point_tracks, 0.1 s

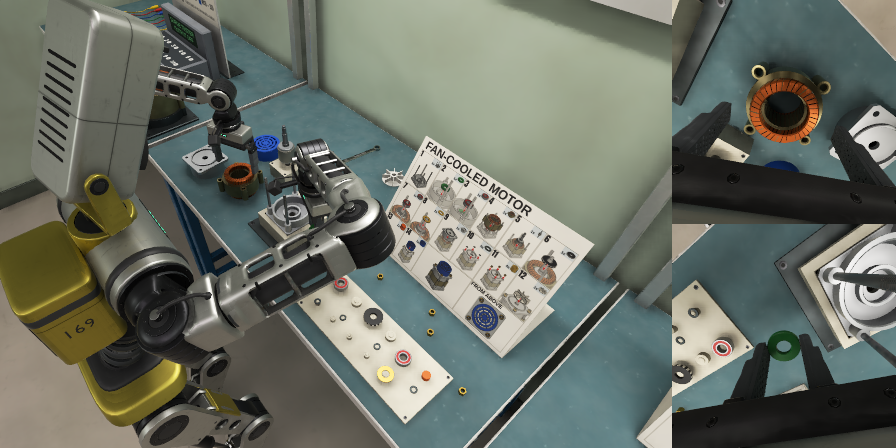R -46 6 1018, 0 68 73, -34 -69 64, 34. L -275 -170 1198, 0 68 73, -89 -32 31, 110. Base. Camera 863, 0 -68 -73
0: (313.4, 187.9, 0.931)
1: (318.8, 233.7, 1.001)
2: (311.8, 218.0, 1.036)
10: (227.7, 124.9, 1.111)
11: (216.7, 155.2, 1.218)
12: (255.3, 168.4, 1.178)
base: (0.000, 0.000, 0.000)

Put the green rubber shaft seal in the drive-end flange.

0: (299.6, 171.0, 0.960)
1: (307.0, 215.4, 1.033)
2: (298.3, 203.2, 1.062)
10: (227.8, 125.0, 1.111)
11: (216.8, 155.4, 1.219)
12: (255.4, 168.5, 1.179)
